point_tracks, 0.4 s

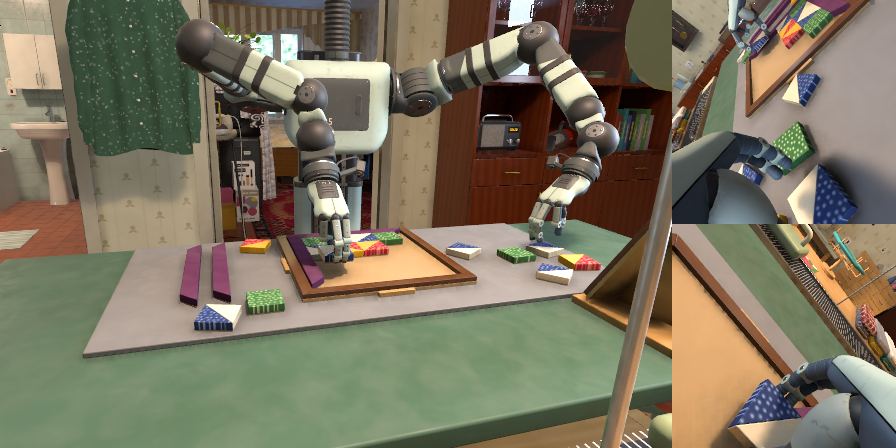R -1 44 733, -1 96 28, 25 27 -93, 45, tips 13 10 104, 20 68 105, 6 68 105, -9 36 47. L 413 17 848, -2 96 28, 85 -13 52, 59, tips 13 -3 105, 20 -75 105, 5 -75 105, -8 -34 55. Base. Camera 297, 1 -96 -28
0: (335.0, 178.9, 0.699)
1: (329.8, 243.2, 0.763)
2: (339.3, 255.9, 0.702)
3: (0.013, 0.010, 0.104)
4: (0.020, 0.068, 0.105)
5: (0.006, 0.068, 0.105)
6: (-0.009, 0.036, 0.047)
10: (556.6, 170.7, 0.815)
11: (558.5, 229.0, 0.869)
12: (534.4, 234.8, 0.828)
13: (0.013, -0.003, 0.105)
14: (0.020, -0.075, 0.105)
15: (0.005, -0.075, 0.105)
16: (-0.008, -0.034, 0.055)
base: (0.000, 0.000, 0.000)

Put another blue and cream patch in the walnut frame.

0: (331.3, 191.0, 0.707)
1: (328.0, 255.4, 0.763)
2: (335.5, 265.5, 0.716)
3: (0.014, 0.028, 0.102)
4: (0.019, 0.058, 0.104)
5: (0.005, 0.058, 0.103)
10: (553.1, 183.6, 0.822)
11: (555.6, 240.7, 0.875)
12: (531.7, 247.0, 0.835)
16: (-0.008, -0.034, 0.056)
